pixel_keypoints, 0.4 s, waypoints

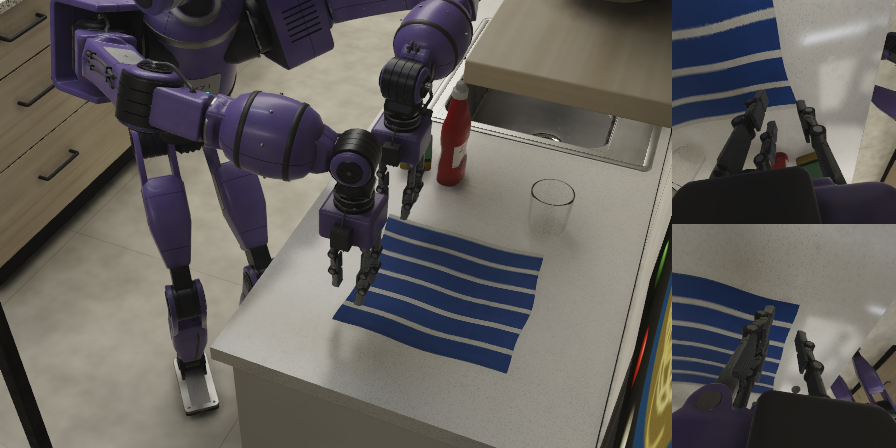R 26 91 1420, -1 76 65, -93 -25 28, 38. L 114 -51 1583, 0 76 65, -93 -25 28, 38. Camera 1068, 0 -76 -65

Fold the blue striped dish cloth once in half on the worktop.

R516499501 L563381502545454501574465501
